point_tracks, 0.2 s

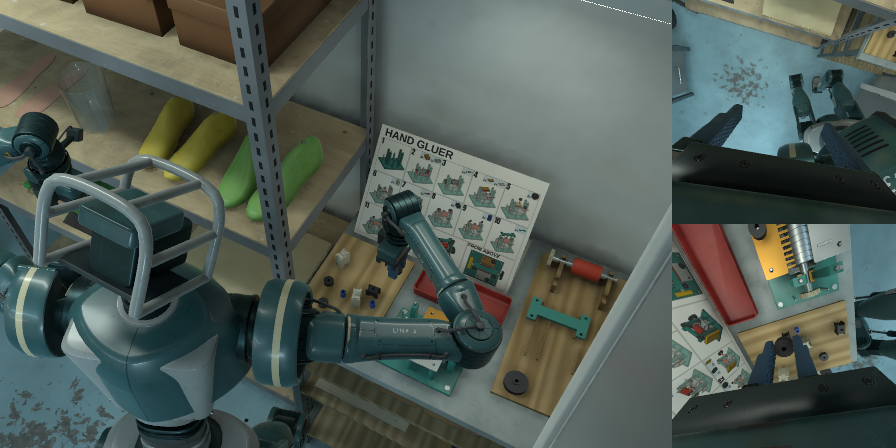R 135 98 1505, 2 62 79, -55 66 -50, 25. L -492 -17 1287, 2 62 78, 88 35 -31, 110. Base. Camera 1421, -2 -62 -79
0: (398.8, 234.3, 1.410)
1: (401.2, 260.1, 1.516)
2: (390.8, 274.2, 1.493)
10: (53.3, 170.8, 1.193)
11: (101.9, 226.1, 1.268)
12: (49.3, 202.1, 1.307)
base: (0.000, 0.000, 0.000)

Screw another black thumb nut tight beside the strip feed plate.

0: (404.6, 239.9, 1.392)
1: (404.6, 265.7, 1.498)
2: (398.0, 279.9, 1.475)
10: (53.3, 170.8, 1.193)
11: (102.0, 226.1, 1.268)
12: (49.4, 202.0, 1.307)
